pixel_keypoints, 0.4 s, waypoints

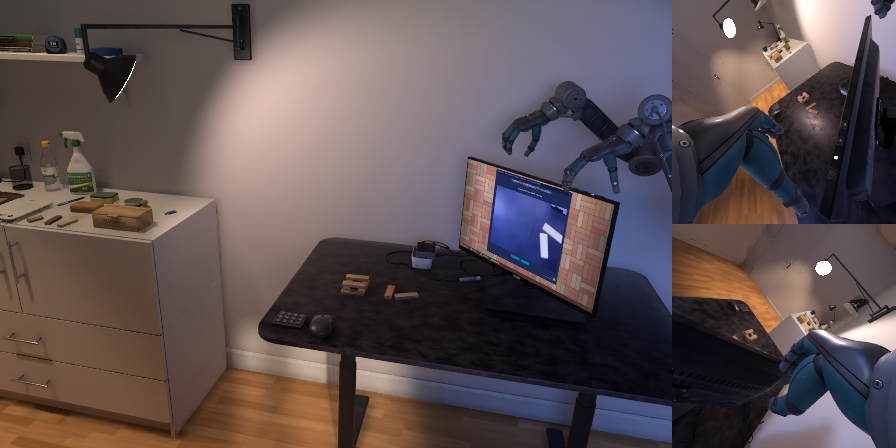R 580 -231 1706, -16 84 52, -98 -10 -15, 44, tips 15 16 125, 21 75 125, 4 76 125, -12 76 122. L 642 -93 1349, -2 94 35, 97 10 -21, 96, tips 15 12 123, 21 -106 124, 4 -106 125, -13 -107 122. Base. Camera 820, 2 -94 -35

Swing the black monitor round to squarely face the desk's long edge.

R673343497664390510651393502t500502500i500500500m500500499r500499500 L761373500777447500728441500
